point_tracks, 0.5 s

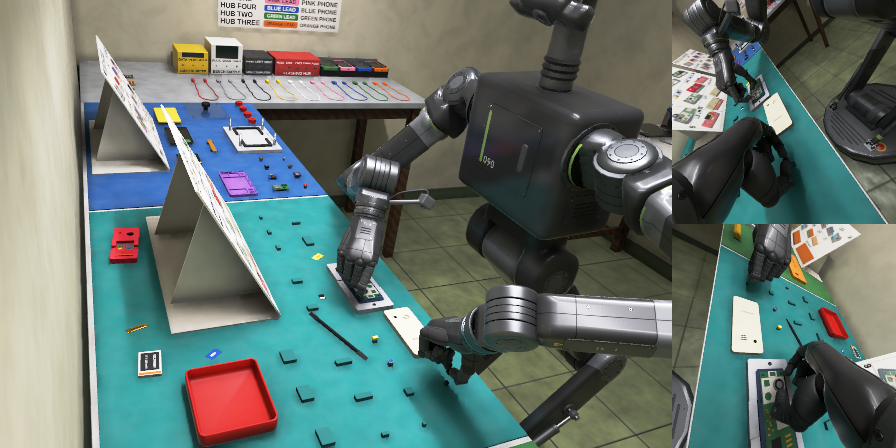R 51 125 1081, -12 87 48, -21 45 -87, 11, tips 17 28 107, 17 66 108, 6 43 74, -10 40 66, -21 39 59. L 179 241 899, -12 87 47, 37 48 -80, 0, tips 18 -35 107, 19 -54 108, 6 -44 68, -10 -41 60, -22 -40 55. Base. Camera 634, 12 -88 -47
0: (370.7, 234.1, 1.023)
1: (362.6, 283.0, 1.094)
2: (359.9, 291.8, 1.067)
3: (0.017, 0.028, 0.107)
4: (0.017, 0.066, 0.108)
5: (0.006, 0.043, 0.074)
6: (-0.010, 0.040, 0.066)
7: (-0.021, 0.039, 0.059)
10: (462.6, 312.9, 0.843)
11: (449.0, 376.5, 0.891)
12: (442.5, 367.9, 0.907)
13: (0.018, -0.035, 0.107)
14: (0.019, -0.054, 0.108)
15: (0.006, -0.044, 0.068)
16: (-0.010, -0.041, 0.060)
17: (-0.022, -0.040, 0.055)
base: (0.000, 0.000, 0.000)

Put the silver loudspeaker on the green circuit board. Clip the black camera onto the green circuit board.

0: (364.3, 201.3, 1.039)
1: (357.1, 252.1, 1.109)
2: (354.1, 259.7, 1.082)
6: (-0.010, 0.040, 0.065)
10: (462.7, 312.9, 0.843)
11: (449.1, 376.4, 0.891)
12: (442.5, 367.9, 0.907)
13: (0.017, -0.038, 0.106)
14: (0.020, -0.051, 0.106)
15: (0.006, -0.044, 0.069)
17: (-0.021, -0.040, 0.056)
